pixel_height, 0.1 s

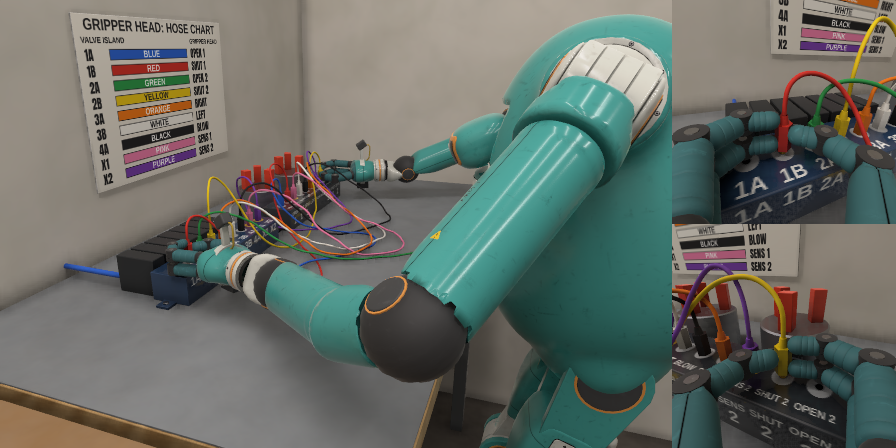R -48 317 1359, -100 3 -2, -2 -7 100, 7, tips 0 -13 129, 12 11 130, -12 11 130. L -252 316 815, -73 2 68, 68 2 73, 7, tips 0 12 129, 12 -12 131, -12 -12 130. Base. Camera 391, 0 32 95, 100 1 0

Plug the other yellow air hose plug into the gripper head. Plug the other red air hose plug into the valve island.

R318176063500500500493t500515489i500487492m500488494 L187252065500500500493t500484489i500515490m500513493 B500500500
